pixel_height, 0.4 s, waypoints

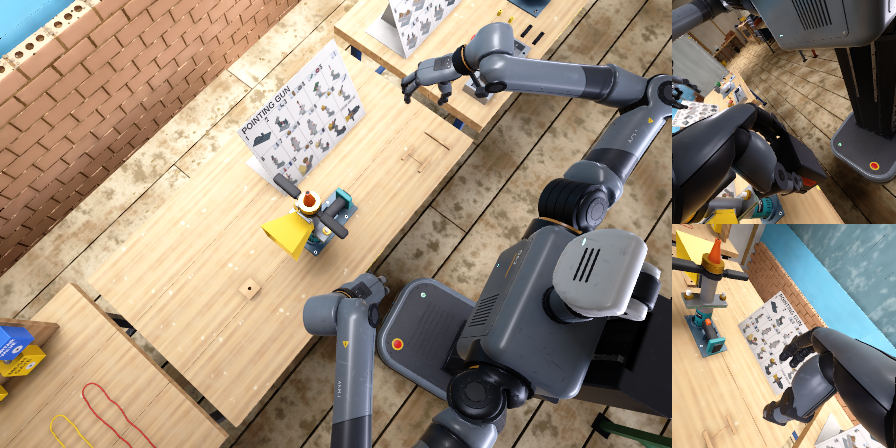R 225 906 610, 0 100 0, -98 0 19, 66, tips 17 6 124, 27 88 125, 6 89 124, -13 40 67. L 72 969 111, 0 100 -2, -77 -2 -64, 51, tips 17 -12 124, 27 -80 125, 6 -80 125, -14 -43 57. Base. Camera 1302, 0 96 29, 100 0 0

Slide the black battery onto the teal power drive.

R424097396500500500501t500500500i500499500m500500500r500500500 L370261364501465500486t505459489i498521496m500523492r500499499 B500500500
